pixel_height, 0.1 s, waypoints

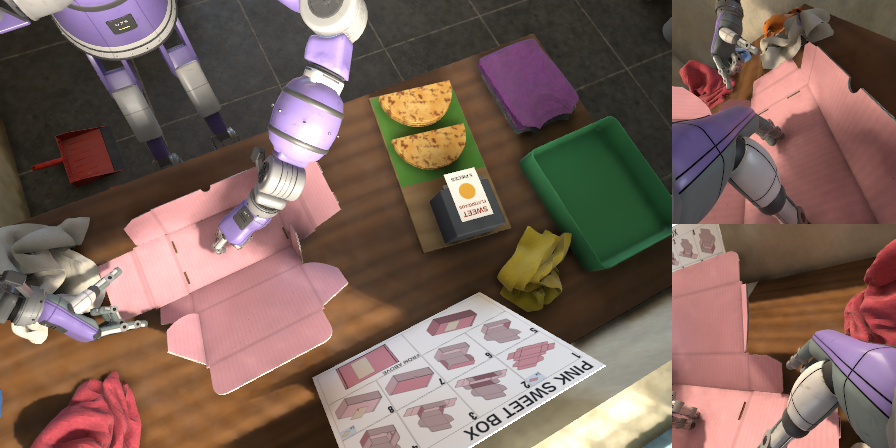R -337 771 54, 58 65 49, 43 26 -86, 70, tips 15 -12 123, 15 101 125, 6 44 74, -10 40 66. L -138 826 211, 0 100 0, 80 0 59, 96, tips 15 12 123, 23 -106 124, 7 -106 125, -10 -40 66. Base. Camera 843, 8 96 27, 100 -8 0

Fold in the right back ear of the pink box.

R131300061499499501499t499501500i500504498m500500500r500500500 L244232000501500500500t500500500m499500501r500500500 B500500500
